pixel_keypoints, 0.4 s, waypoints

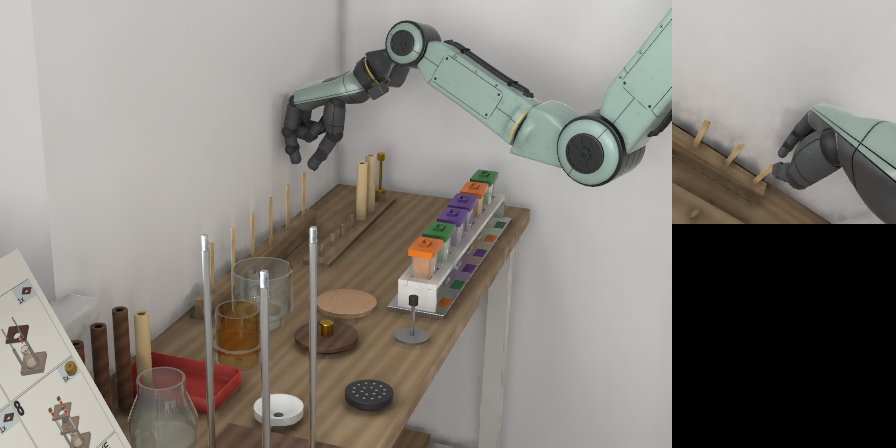R -49 -110 1842, -22 88 42, -91 -34 24, 1, tips 20 41 148, 22 72 150, 8 52 90, -14 48 80. Base. Camera 681, 1 -94 -35

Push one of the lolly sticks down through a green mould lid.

R485308502477412502462404503t500499500i500500500m500500500r500500500 B500500500
